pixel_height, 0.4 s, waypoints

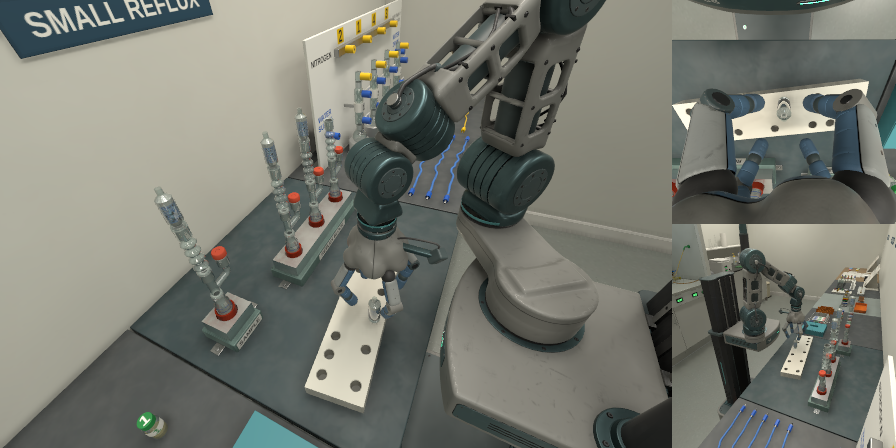R 40 474 344, 0 100 0, -95 0 -32, 74, tips 0 -47 157, 46 0 157, 0 46 157, -47 0 157. Base. Camera 604, -5 66 75, 100 7 0

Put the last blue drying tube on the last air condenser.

R374303082500500500472t500516500i483500500m500485500r517500500 B500500500
